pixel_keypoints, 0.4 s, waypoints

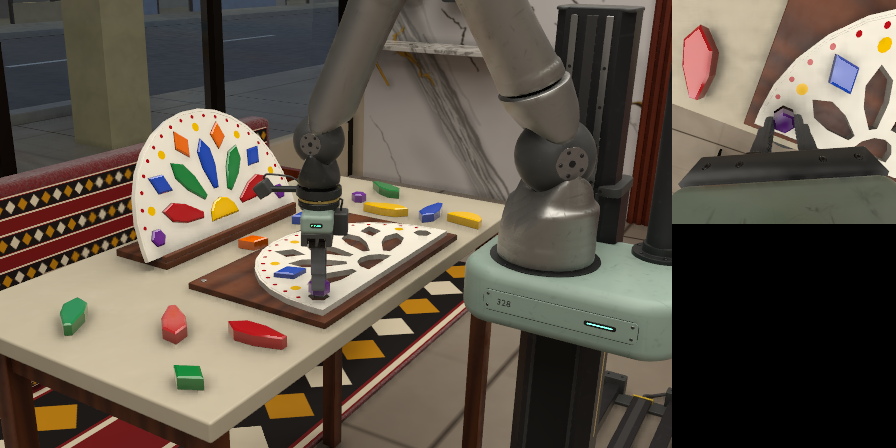R -27 86 1223, -1 95 32, 5 -32 95, 28. Base. Camera 527, 1 -95 -32

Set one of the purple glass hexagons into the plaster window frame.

R482476501481591505482577498 B500500500
